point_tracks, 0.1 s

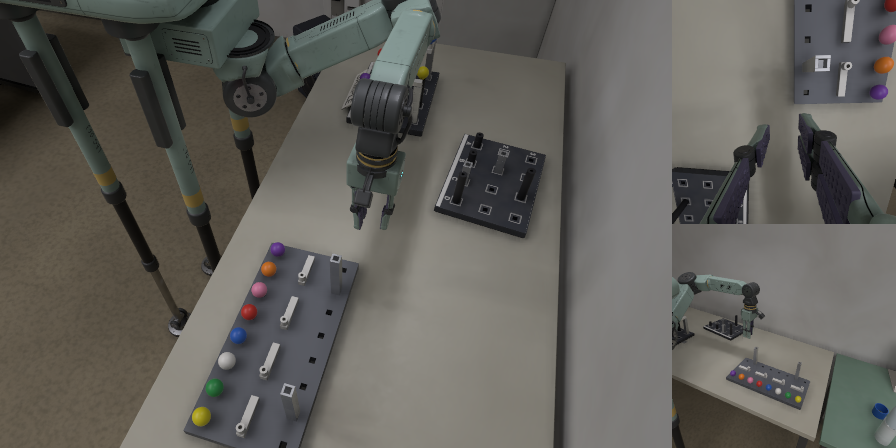R 66 -13 911, 2 63 78, -95 -23 21, 32. Base. Camera 876, -1 -63 -78
0: (374.7, 168.2, 0.817)
1: (385.8, 219.3, 0.905)
2: (357.8, 212.6, 0.916)
base: (0.000, 0.000, 0.000)

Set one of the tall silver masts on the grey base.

0: (352.7, 183.5, 0.797)
1: (366.1, 234.1, 0.885)
2: (337.6, 227.3, 0.896)
